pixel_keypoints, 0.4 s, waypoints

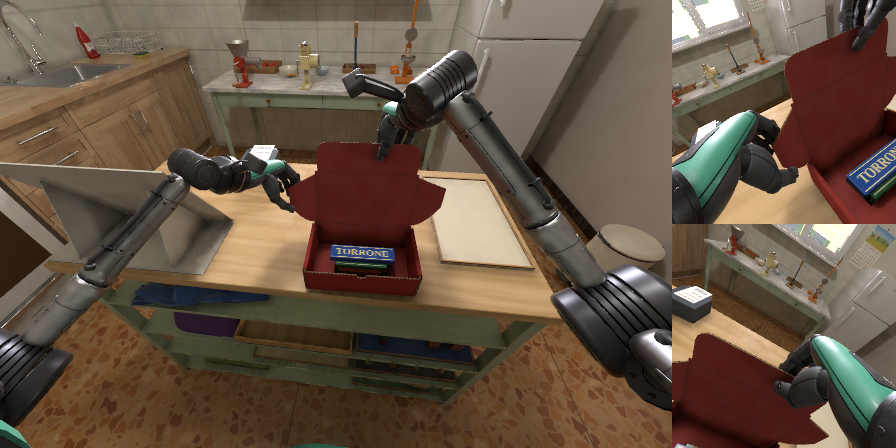R 93 -147 528, -14 55 83, 10 -82 56, 0, tips 15 39 124, 21 52 125, 4 52 125, -12 52 122, -28 54 110. L -94 -55 580, 43 59 68, -28 81 -52, 31, tips 15 -24 125, 21 -72 126, 4 -70 125, -13 -70 122, -28 -72 109. Base. Head 6 39. Camera 1340, -1 -72 -69

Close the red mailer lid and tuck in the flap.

R565311507544399506544389506t503525489i499489495m500496498r500497499l502495499 L446434436474487494479460468t500500500i501505499m500500500r500500500l500500500 B500500500 E499500
